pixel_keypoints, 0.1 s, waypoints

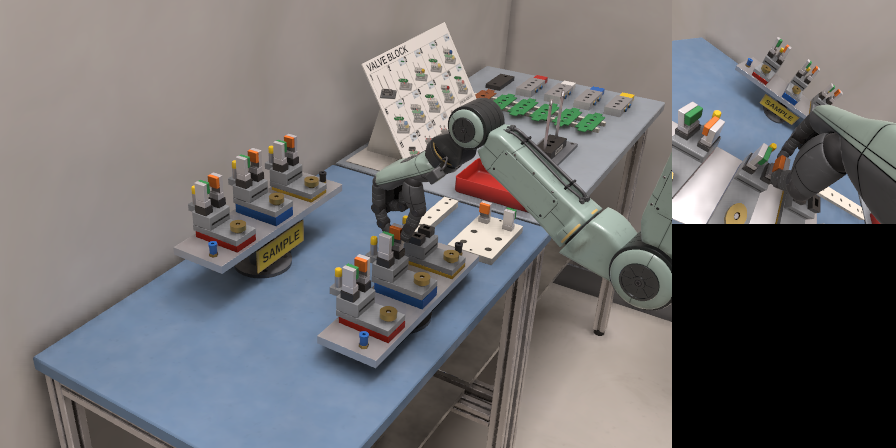R 109 10 1464, -1 87 50, -80 -31 52, 6, tips 19 39 148, 23 72 149, 8 54 76, -13 52 67. Base. Camera 1763, 0 -87 -50

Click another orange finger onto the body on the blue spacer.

R563416499567511498553503500t500499500i500501500m500500500r500499500 B500500500
